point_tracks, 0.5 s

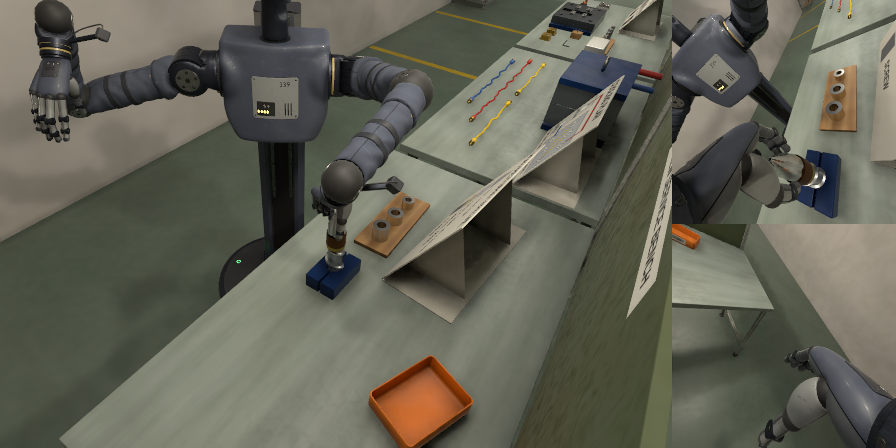R -598 -230 1045, -5 75 66, 5 67 -75, 96, tips 15 -12 123, 21 106 124, 4 106 125, -13 107 122, -28 104 102. L 2 1 1002, -5 74 67, 12 67 -74, 44, tips 15 -16 124, 24 -75 125, 6 -75 125, -10 -40 66, -21 -39 59. Base. Camera 838, 5 -75 -66
0: (53.0, 70.6, 0.966)
1: (81.1, 109.4, 1.088)
2: (61.6, 135.1, 1.002)
3: (0.015, -0.012, 0.123)
4: (0.021, 0.106, 0.124)
5: (0.004, 0.106, 0.125)
6: (-0.013, 0.107, 0.122)
7: (-0.028, 0.104, 0.102)
10: (339.4, 179.0, 0.922)
11: (338.0, 233.6, 0.979)
12: (334.4, 214.0, 1.026)
13: (0.015, -0.016, 0.124)
14: (0.024, -0.075, 0.125)
15: (0.006, -0.075, 0.125)
16: (-0.010, -0.040, 0.066)
17: (-0.021, -0.039, 0.059)
base: (0.000, 0.000, 0.000)

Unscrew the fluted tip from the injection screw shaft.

0: (53.0, 70.6, 0.966)
1: (81.0, 109.4, 1.088)
2: (61.6, 135.0, 1.002)
10: (339.5, 179.8, 0.924)
11: (337.6, 231.6, 0.986)
12: (334.9, 217.0, 1.021)
13: (0.015, -0.024, 0.124)
14: (0.024, -0.066, 0.125)
15: (0.006, -0.068, 0.125)
